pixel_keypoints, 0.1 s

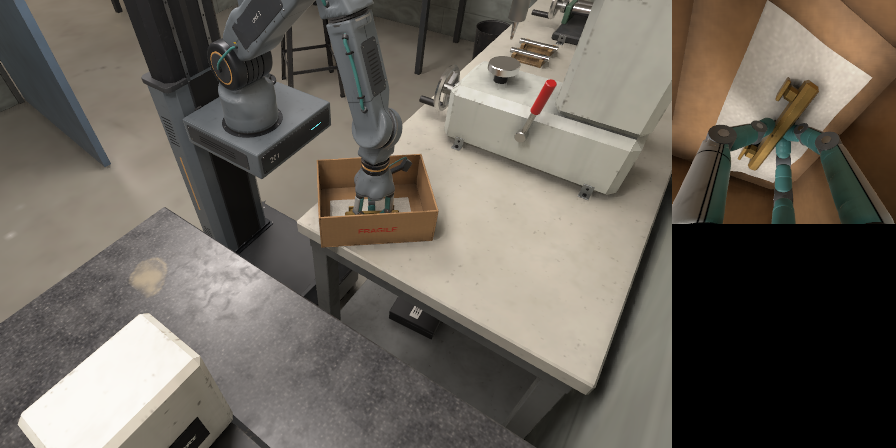R 88 -20 1036, 3 68 73, 5 73 -68, 8, tips 0 -20 146, 3 5 145, -9 4 144. Camera 771, -3 -68 -73

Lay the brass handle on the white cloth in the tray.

R537430500535482498536491503t500499500i501500500m499500500
